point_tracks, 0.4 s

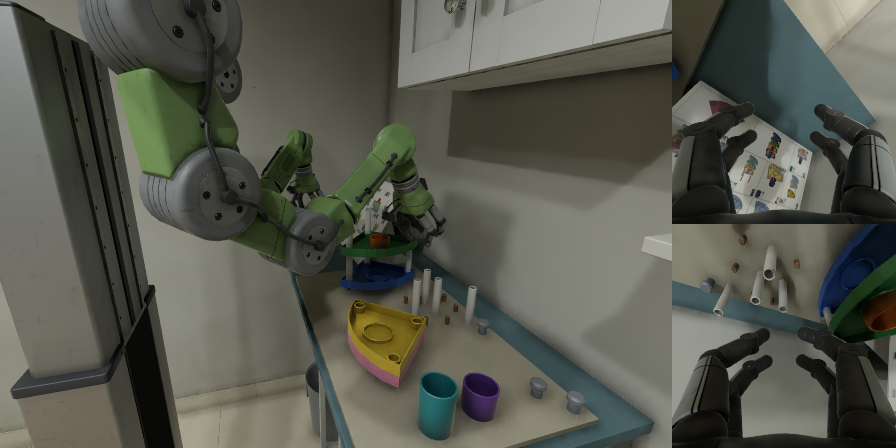R 216 27 818, 39 74 55, -62 -23 75, 30, tips 18 -23 146, 18 23 147, -18 22 146, -18 -22 146. L -89 -35 1171, 12 88 45, -84 -16 53, 66, tips 18 41 147, 18 -41 147, -18 -41 147, -18 41 147. Base. Camera 478, 0 -96 -29
0: (409.7, 195.6, 0.752)
1: (430.9, 236.4, 0.799)
2: (414.5, 231.2, 0.836)
3: (0.018, -0.023, 0.146)
4: (0.018, 0.023, 0.147)
5: (-0.018, 0.022, 0.146)
6: (-0.018, -0.022, 0.146)
10: (304.3, 181.1, 1.117)
11: (300.2, 211.3, 1.194)
12: (319.6, 214.7, 1.149)
13: (0.018, 0.041, 0.147)
14: (0.018, -0.041, 0.147)
15: (-0.018, -0.041, 0.147)
16: (-0.018, 0.041, 0.147)
base: (0.000, 0.000, 0.000)

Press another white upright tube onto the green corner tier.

0: (449.4, 217.6, 0.721)
1: (471.2, 259.5, 0.762)
2: (453.3, 252.6, 0.802)
6: (-0.018, -0.022, 0.147)
10: (304.3, 181.0, 1.117)
11: (300.3, 211.3, 1.194)
12: (319.7, 214.7, 1.148)
13: (0.019, 0.041, 0.147)
